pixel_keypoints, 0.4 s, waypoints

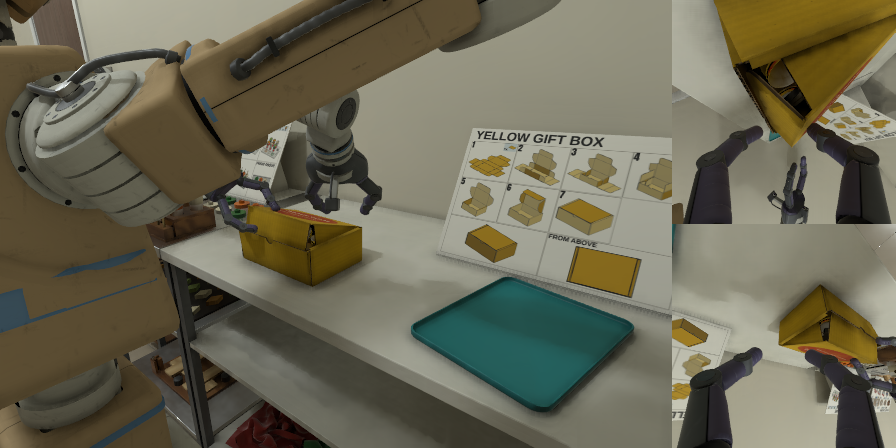R 16 -28 703, 13 51 85, -99 -3 16, 49, tips 0 -33 146, 0 32 147. L -154 -15 851, 76 64 -8, 59 -64 50, 51, tips 0 35 146, 0 -32 146. Base. Camera 1178, -3 -94 -33

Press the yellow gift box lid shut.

R499409500530475499488474501t500500500i500500500 L386437505437479501411509491t500503500i500496500
